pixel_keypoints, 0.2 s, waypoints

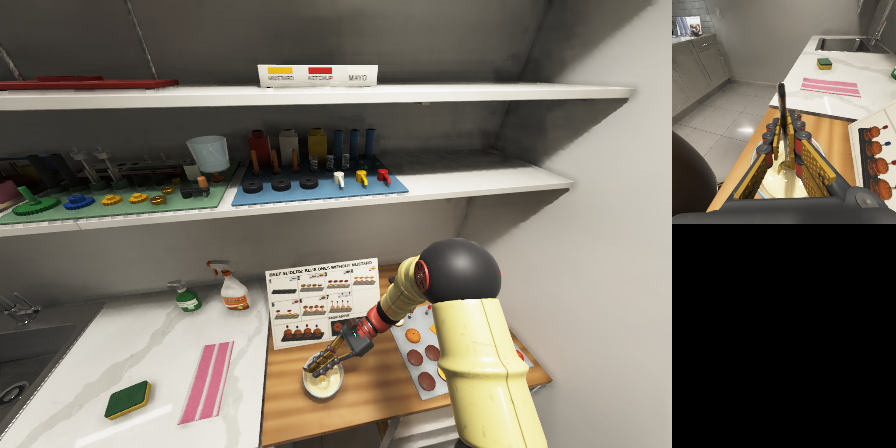R -56 432 668, -80 59 -11, -46 -51 73, 9. Base. Camera 866, 0 -82 -57

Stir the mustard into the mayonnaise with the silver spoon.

R512675500482719505480709495 B500500500
